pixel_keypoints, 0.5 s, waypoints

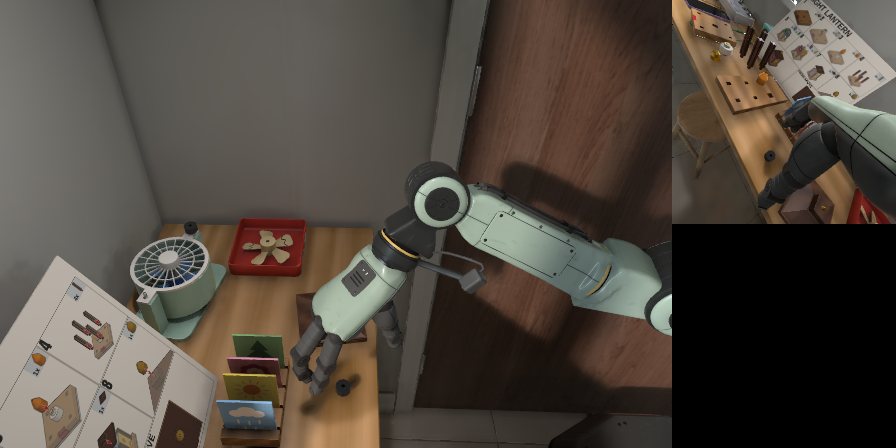R 25 189 696, 1 76 65, -88 32 -36, 115, tips 20 -12 148, 30 121 151, 8 123 150, -13 48 79. Base. Camera 1426, 0 -76 -65

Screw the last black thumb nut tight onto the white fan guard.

R515620506543682496483725515t500520501i500484499m500479500r500500500 B500500500
